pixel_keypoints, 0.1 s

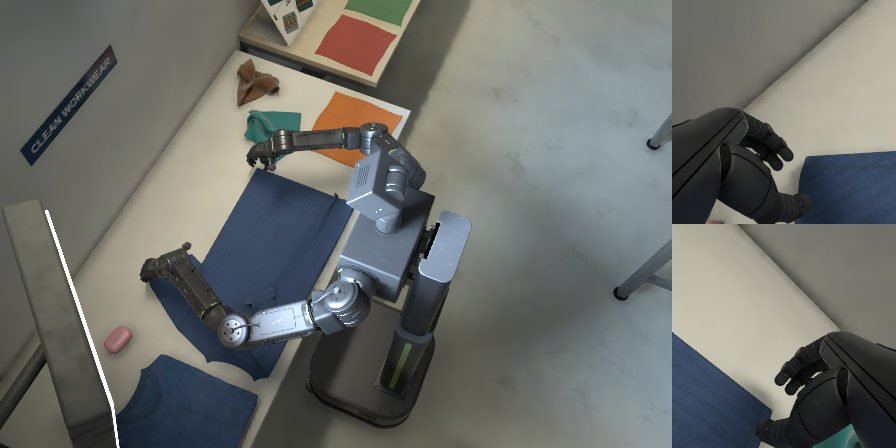R -267 -201 2127, -3 48 88, -92 -36 17, 33, tips 13 16 104, 17 62 105, 3 61 105, -11 62 102, -23 64 92. L -551 158 1913, -3 49 87, 95 28 -12, 32, tips 13 -17 105, 18 -62 105, 3 -62 105, -11 -62 102, -23 -64 92. Base. Camera 2641, 3 -49 -87

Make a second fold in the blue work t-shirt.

R420383502428416502417410502t500500500i500499500l500500500 L315550503333579502315571503t500501500i500500500r500500500l500500500 B500500500
